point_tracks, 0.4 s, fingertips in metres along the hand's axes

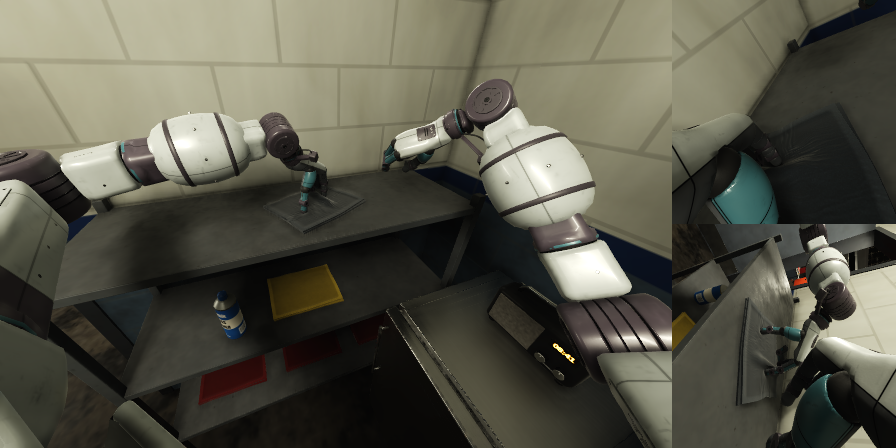R 178 -167 655, -13 24 96, -99 -1 -13, 23, tips 21 28 153, 22 88 155, 9 54 93. L -70 -83 750, 0 83 55, -45 49 -75, 74, tips 22 8 152, 22 -118 155, 8 -54 93. Head 25 33. Camera 1562, 0 -84 -54
0: (415.4, 141.7, 0.540)
1: (403.0, 166.3, 0.658)
2: (389.0, 165.8, 0.652)
3 thumb: (0.021, 0.028, 0.153)
4 index: (0.022, 0.088, 0.155)
5 middle: (0.009, 0.054, 0.093)
10: (312.0, 162.9, 0.684)
11: (306.3, 204.2, 0.715)
12: (320.9, 192.6, 0.785)
13 thumb: (0.022, 0.008, 0.152)
14 index: (0.022, -0.118, 0.155)
15 middle: (0.008, -0.054, 0.093)
head: (0.436, 0.576)

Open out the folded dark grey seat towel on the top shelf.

0: (415.2, 141.8, 0.540)
1: (402.8, 166.4, 0.658)
2: (389.0, 165.8, 0.653)
3 thumb: (0.022, 0.028, 0.154)
4 index: (0.022, 0.087, 0.155)
10: (309.5, 163.5, 0.682)
11: (307.8, 205.4, 0.710)
12: (314.9, 192.7, 0.787)
13 thumb: (0.023, 0.008, 0.152)
14 index: (0.022, -0.117, 0.156)
